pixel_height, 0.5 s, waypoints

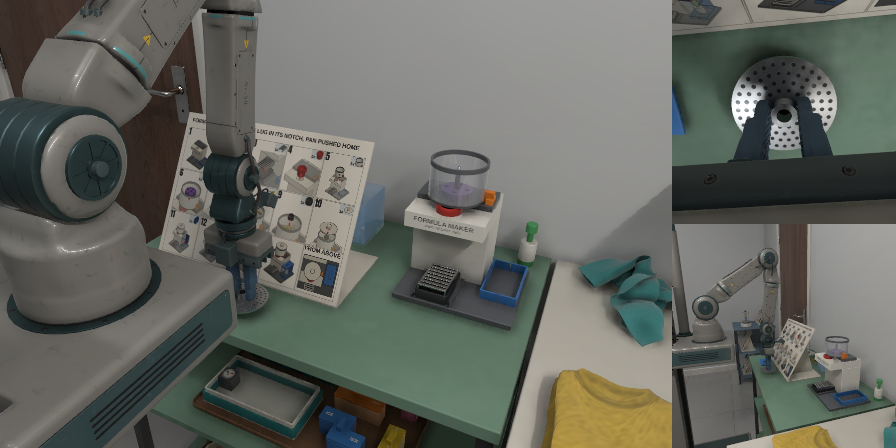R -165 549 777, 0 100 0, 89 0 -46, 21. Base. Camera 582, 0 47 88, 100 0 0

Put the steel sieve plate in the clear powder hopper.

R266249124500500500495 B500500500
